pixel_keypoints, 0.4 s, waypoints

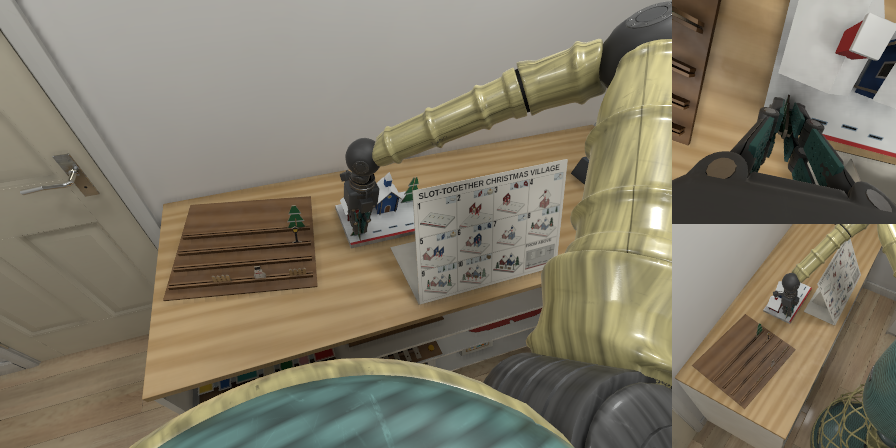R 65 -2 897, 0 66 75, 96 -20 18, 12. Base. Head -24 49. Camera 740, 0 -66 -75

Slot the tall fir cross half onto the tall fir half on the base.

R522424444514478447525472453 B500500500
